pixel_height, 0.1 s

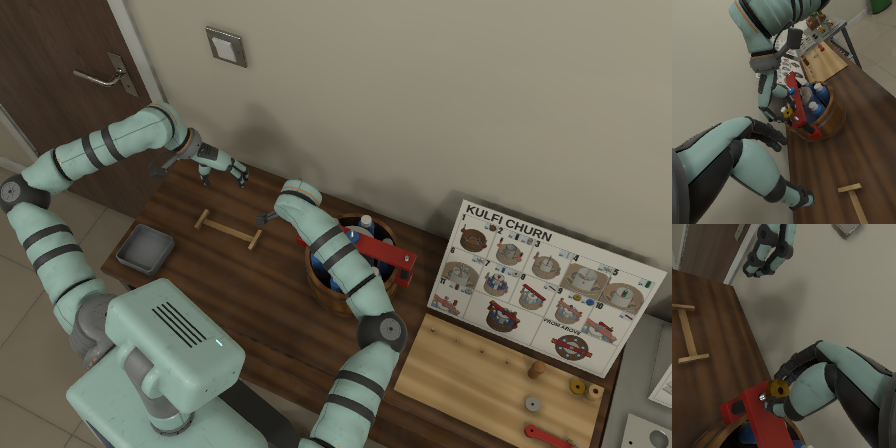R -123 1122 695, 0 100 0, -5 0 100, 23, tips 12 21 104, 17 55 106, 3 57 105. L -279 1060 728, 1 100 0, -100 1 4, 62, tips 12 -2 105, 18 -77 105, 4 -77 106. Base. Camera 1352, -3 86 50, 100 4 0

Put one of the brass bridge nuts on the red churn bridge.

R297208227500500500485t501513496i499492498m501496499 L223181292500500500501t500500500i500500500m500500500 B500500500
